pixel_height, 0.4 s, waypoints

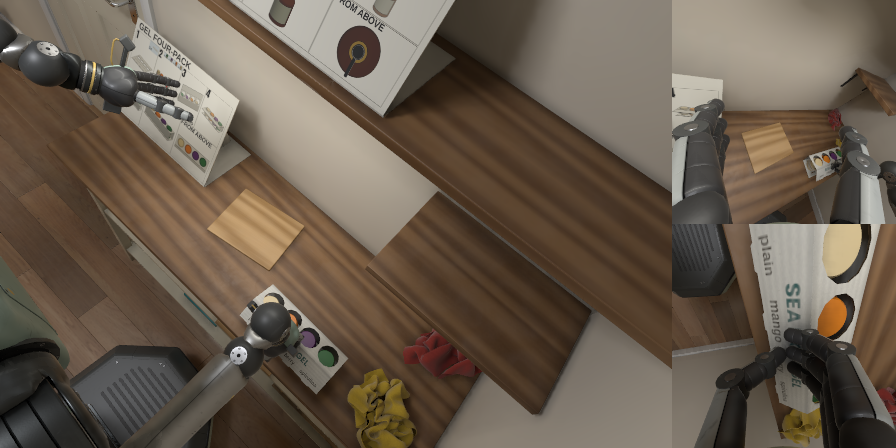R 48 1026 245, 15 99 5, 67 -14 73, 0, tips 0 -6 142, 23 9 145, 0 9 146, -23 10 147. L -220 695 664, 87 46 20, 41 -43 -81, 126, tips 0 76 145, 23 -74 147, 0 -74 147, -23 -74 147. Base. Camera 1105, 15 86 50, 98 -17 0

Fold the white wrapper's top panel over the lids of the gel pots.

R280345077503500496501t500503499i500503502m500499500r500499500 L176103410 B500500500
